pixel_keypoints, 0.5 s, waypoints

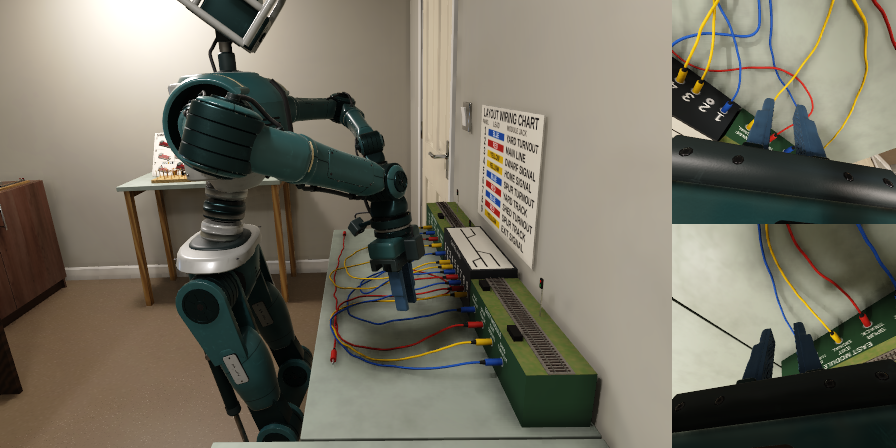R 122 132 780, 20 96 20, 53 -28 80, 24. L 143 -25 1276, 23 94 27, -44 -14 89, 24. Base. Camera 508, -5 -95 -30

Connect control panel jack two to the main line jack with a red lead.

R528510532529614529547600523 L522419575524473578536476581 B500500500
